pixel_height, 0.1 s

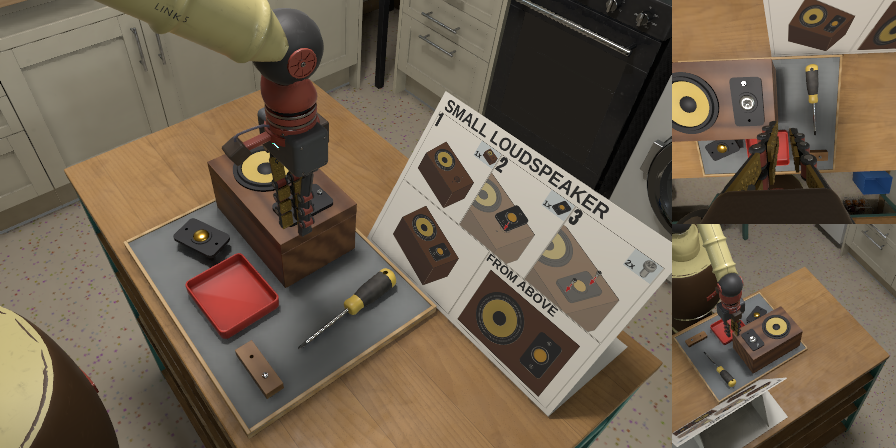R -56 617 574, 0 100 -1, 60 -1 -80, 18. Camera 803, 0 74 67, 100 0 0

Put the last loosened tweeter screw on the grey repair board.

R312186189501500500500
